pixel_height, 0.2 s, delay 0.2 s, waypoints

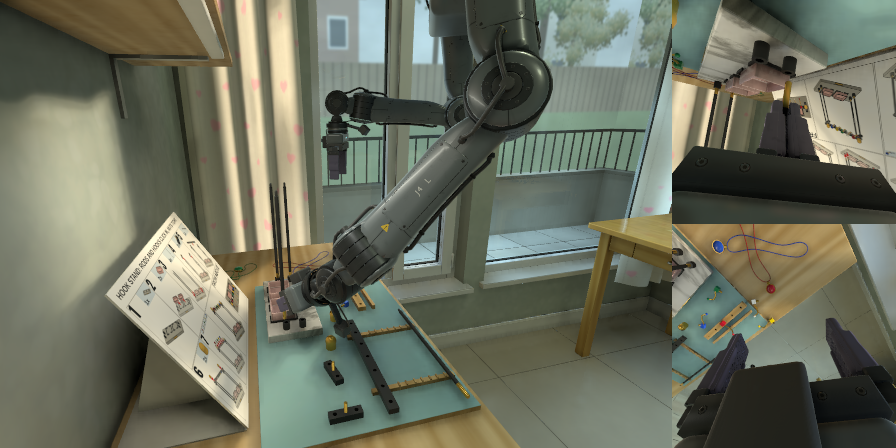R 4 165 1078, 0 100 0, 24 0 97, 94. L -115 376 647, -58 56 59, -72 0 -70, 7. Base. Camera 472, -1 30 96, 100 2 0

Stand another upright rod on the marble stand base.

R337172306 L285303092500500500493 B500500500
